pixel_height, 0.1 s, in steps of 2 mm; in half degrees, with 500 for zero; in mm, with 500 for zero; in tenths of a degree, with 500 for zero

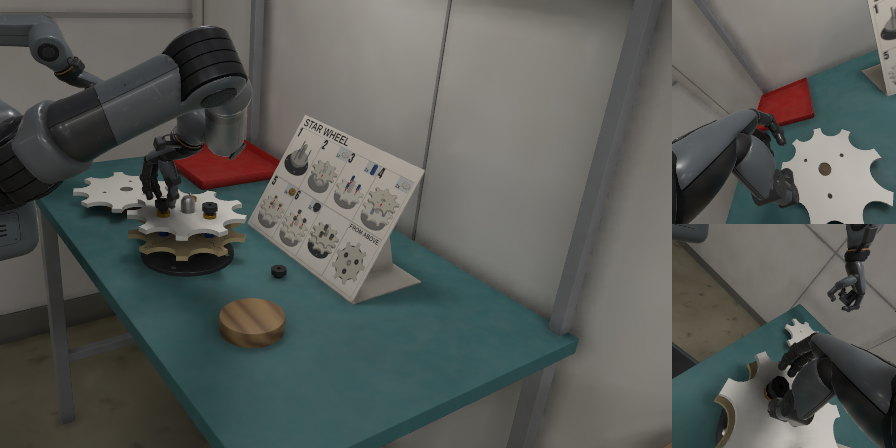R -311 532 1248, -1 100 -2, -74 1 68, 44, tips 16 16 123, 26 77 124, 6 77 124, -13 40 67. L -516 475 1531, 12 99 -7, -53 1 -85, 21, tips 17 -21 107, 26 -72 109, 6 -44 75, -13 -40 67. Base. Camera 1539, 4 41 91, 100 -9 0

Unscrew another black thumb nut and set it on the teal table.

R161197503500510500499t500501500i500499500m500499500r500500500 L104123532500500500499t500499500i500500500m500500499r500500500 B500500500
